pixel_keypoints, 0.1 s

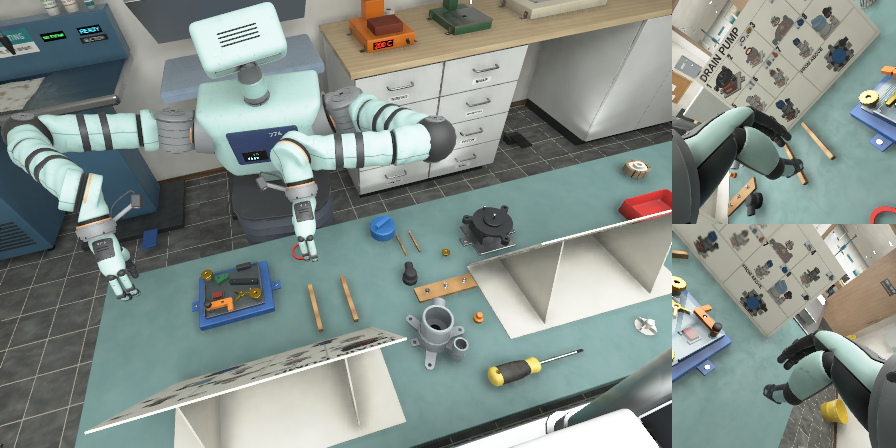R -412 121 735, 8 67 74, 33 68 -65, 34, tips 13 16 104, 18 63 105, 3 63 105. L -60 53 773, 8 67 74, -22 -71 67, 29, tips 12 -19 104, 17 -60 106, 4 -60 105. Base. Camera 738, -8 -67 -74

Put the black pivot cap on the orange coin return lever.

done
